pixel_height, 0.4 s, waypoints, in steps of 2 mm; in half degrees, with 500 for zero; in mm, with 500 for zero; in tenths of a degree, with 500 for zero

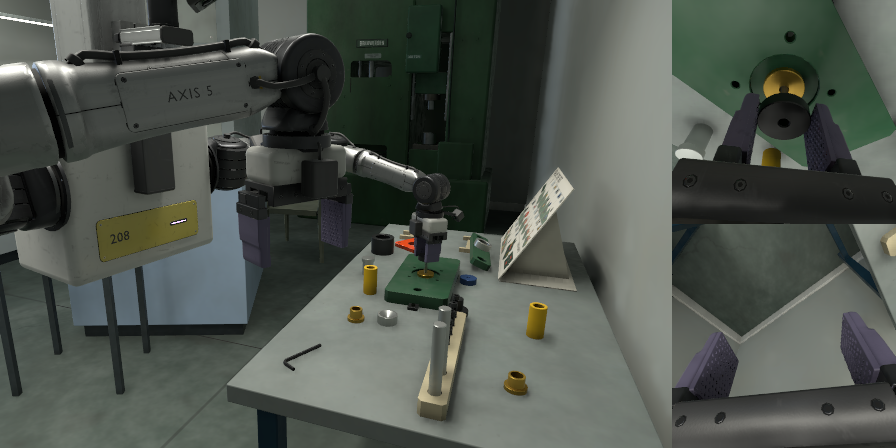R -39 150 484, 0 100 0, 75 0 66, 94. L 241 385 1151, -1 100 0, 34 0 -94, 43. Base. Camera 1288, 0 26 97, 100 -1 0

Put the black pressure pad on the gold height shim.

R297242569 L425256447500500500490 B500500500
